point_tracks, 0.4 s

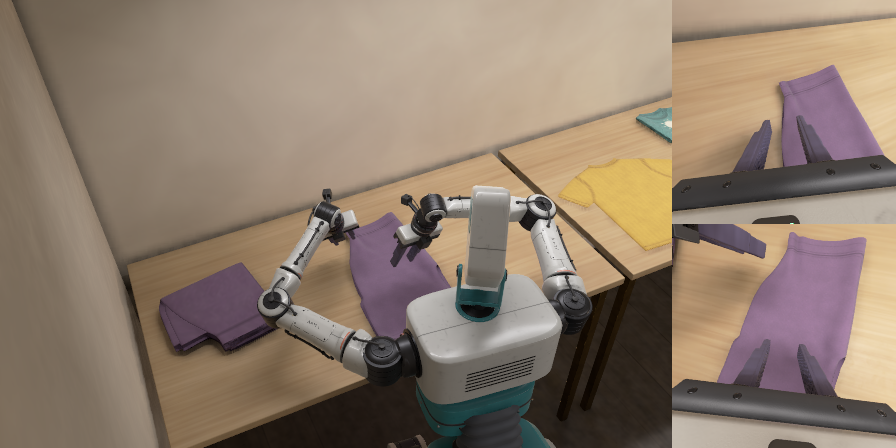R 197 104 1930, -23 57 79, 87 -24 43, 48. L 25 44 2028, 19 27 94, 93 -34 -9, 44. Base. Camera 2278, -6 -75 -66
0: (414.9, 235.7, 1.836)
1: (392.1, 261.1, 1.916)
2: (410.8, 255.1, 1.945)
10: (335.7, 226.9, 1.915)
11: (352.7, 233.6, 2.025)
12: (333.4, 240.7, 2.031)
base: (0.000, 0.000, 0.000)

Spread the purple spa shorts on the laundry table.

0: (422.5, 223.0, 1.878)
1: (397.5, 245.7, 1.960)
2: (415.1, 239.4, 1.991)
10: (338.6, 223.5, 1.927)
11: (353.6, 229.6, 2.040)
12: (334.1, 235.8, 2.044)
